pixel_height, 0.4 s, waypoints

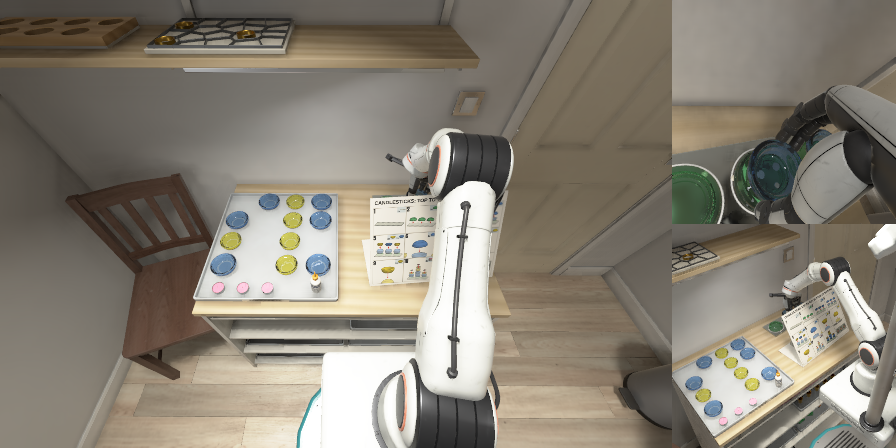R 327 758 773, 0 100 1, 68 -1 74, 79, tips 22 14 177, 34 115 178, 9 115 177, -15 61 79, -31 60 72. Base. Head 0 50. Camera 828, 0 77 64, 100 0 0

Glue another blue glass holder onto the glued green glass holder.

R417194070500500500506t500497500i500504500m500503500r500501500l501500500 B500500500
